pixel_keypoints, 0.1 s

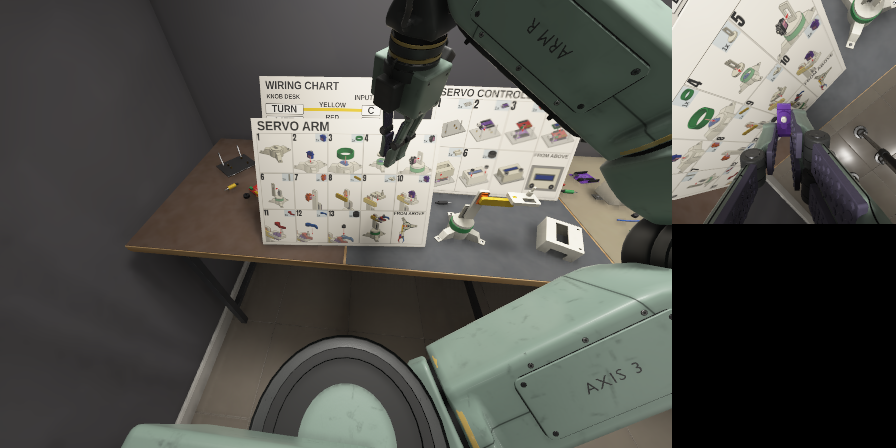R 98 -132 405, 3 49 87, 64 66 -39, 11. Base. Camera 479, 0 -67 -75

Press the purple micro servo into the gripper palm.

R613286500584386494592396501 B500500500
